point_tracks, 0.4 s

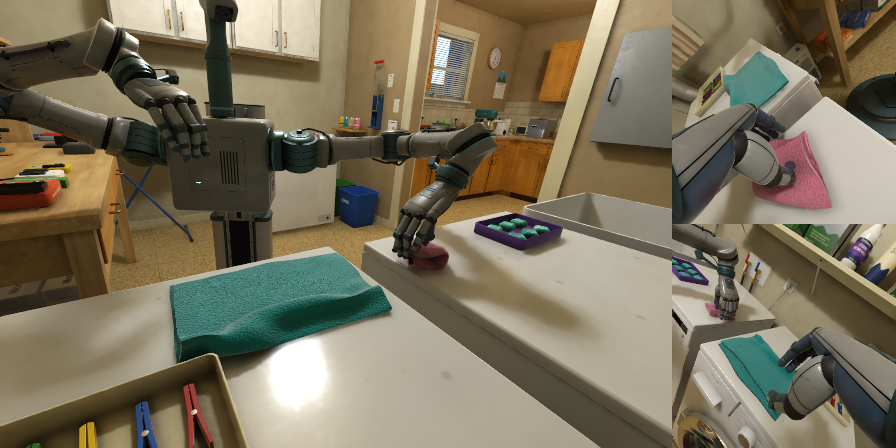R -247 -124 522, 23 93 29, 80 -1 -60, 36, tips 15 22 122, 21 73 123, 4 73 123, -13 74 120, -28 75 108. L 168 41 638, 2 92 39, 89 -19 42, 49, tips 12 -31 121, 21 -95 122, 4 -95 123, -13 -96 119, -28 -95 102. Camera 284, 5 -93 -35
0: (164.2, 76.5, 0.488)
1: (183.6, 153.4, 0.539)
2: (200.4, 148.2, 0.505)
3: (0.015, 0.022, 0.122)
4: (0.021, 0.073, 0.123)
5: (0.004, 0.073, 0.123)
6: (-0.013, 0.074, 0.120)
7: (-0.028, 0.075, 0.108)
10: (420.2, 187.3, 0.591)
11: (427.5, 238.9, 0.652)
12: (401.9, 246.2, 0.623)
13: (0.012, -0.031, 0.121)
14: (0.021, -0.095, 0.122)
15: (0.004, -0.095, 0.123)
16: (-0.013, -0.096, 0.119)
17: (-0.028, -0.095, 0.102)

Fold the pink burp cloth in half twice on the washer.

0: (164.3, 76.5, 0.488)
1: (183.6, 153.4, 0.539)
2: (200.5, 148.3, 0.505)
3: (0.015, 0.021, 0.122)
4: (0.021, 0.074, 0.123)
5: (0.004, 0.073, 0.122)
10: (426.5, 178.9, 0.590)
11: (432.5, 231.7, 0.651)
12: (406.3, 238.2, 0.621)
13: (0.012, -0.029, 0.121)
15: (0.004, -0.095, 0.122)
